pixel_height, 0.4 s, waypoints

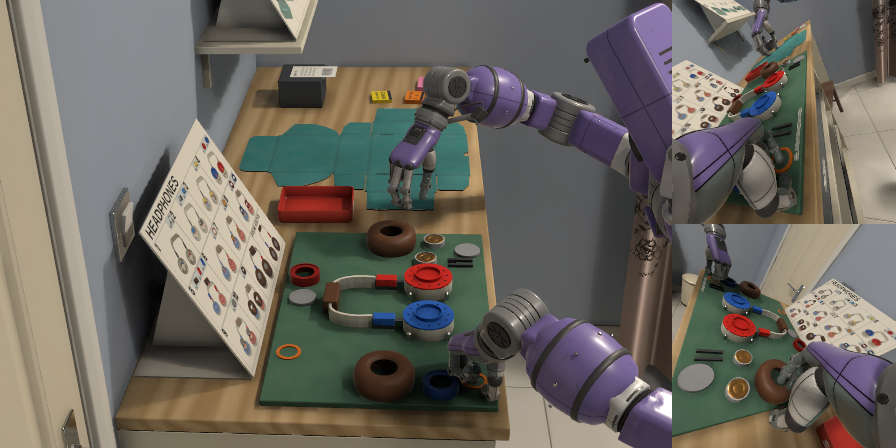R 123 900 1721, -3 100 -3, -69 -4 -72, 38, tips 15 20 124, 24 73 125, 6 73 126, -10 41 66. L 190 980 1237, 0 100 0, 42 0 -91, 8, tips 17 -31 106, 18 -63 108, 6 -43 74, -10 -40 67. Base. Camera 988, -1 48 87, 100 3 0

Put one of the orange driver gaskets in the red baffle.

R413197088500500500499t500500500i500499500m500500500r500500500 L478390007500500500493t500495500i500504501m500500500r500500500 B500500500
